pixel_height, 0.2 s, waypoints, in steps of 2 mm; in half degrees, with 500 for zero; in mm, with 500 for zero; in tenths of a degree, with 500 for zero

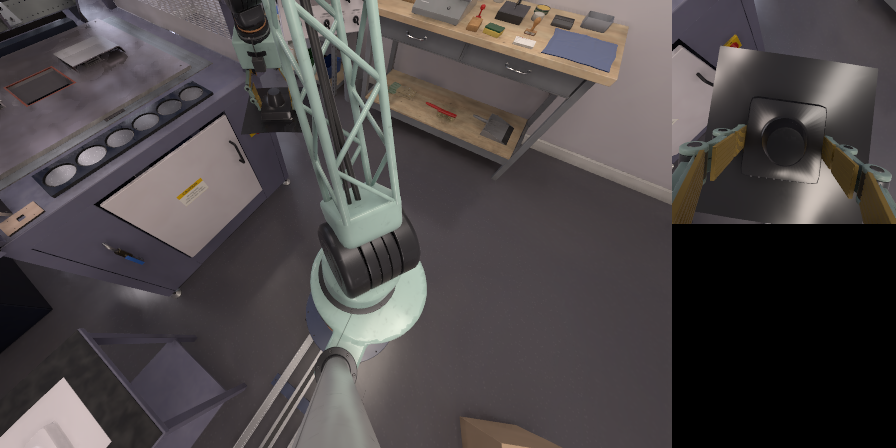R -224 545 784, 0 99 16, 100 0 4, 115. Base. Camera 1564, 0 89 45, 100 0 0

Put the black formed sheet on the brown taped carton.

R275102510500500500481 B501506476
